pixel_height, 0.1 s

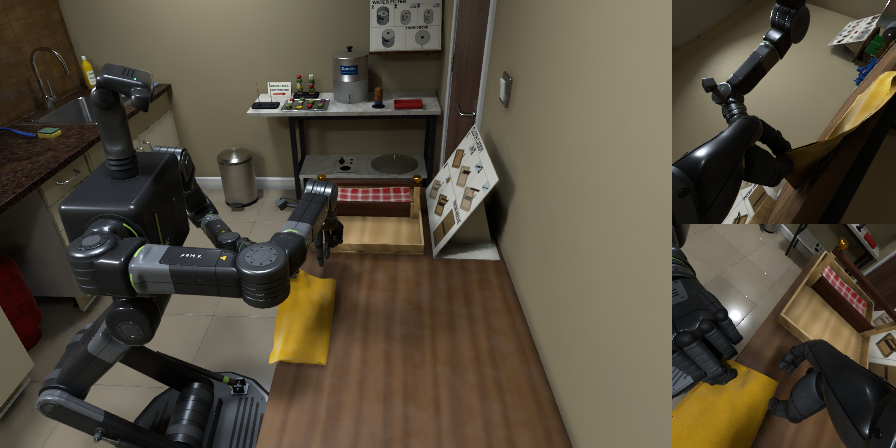R -69 742 1003, -3 96 -29, 10 29 95, 45, tips 15 17 124, 24 77 126, 7 77 126, -10 41 66, -21 39 59. L -152 778 984, 83 49 -25, -33 81 48, 0, tips 16 -38 124, 23 -53 125, 6 -53 125, -10 -42 59, -21 -41 53. Base. Camera 833, -2 54 84, 100 4 0

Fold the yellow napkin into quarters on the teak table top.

R322256087498500500500t500499500i500501500m500500500r500500500l500500499 L292271060506504499499t500496499i500502499m500502499r500500500l500500500 B500500500
